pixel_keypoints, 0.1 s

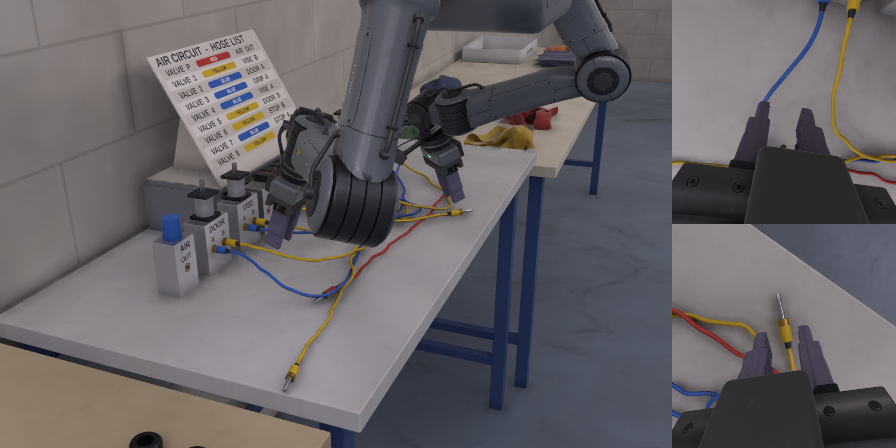R 262 -69 1635, 35 82 46, 33 35 -88, 30. L -100 21 1298, -28 82 50, 42 -36 83, 30. Base. Camera 625, -3 -92 -38

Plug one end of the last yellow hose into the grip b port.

R599393503609457503620468503
